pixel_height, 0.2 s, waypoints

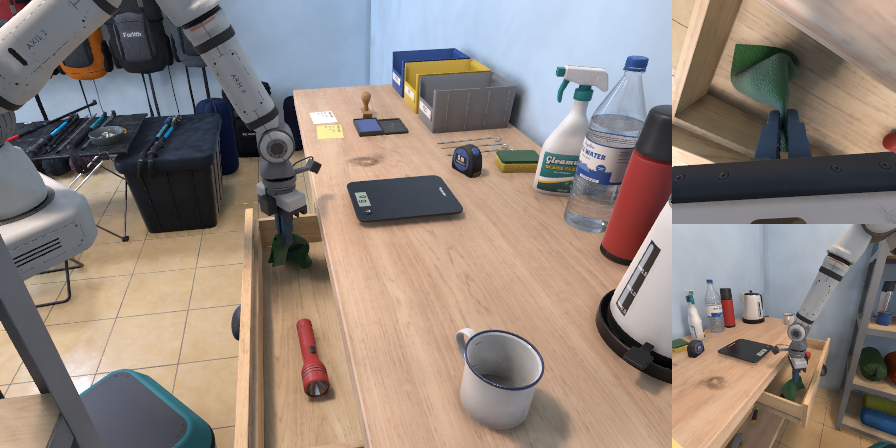R -125 571 853, 0 100 0, 68 0 -73, 7. Camera 665, -1 54 84, 100 2 0

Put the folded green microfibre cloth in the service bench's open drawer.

R285252072500500500499
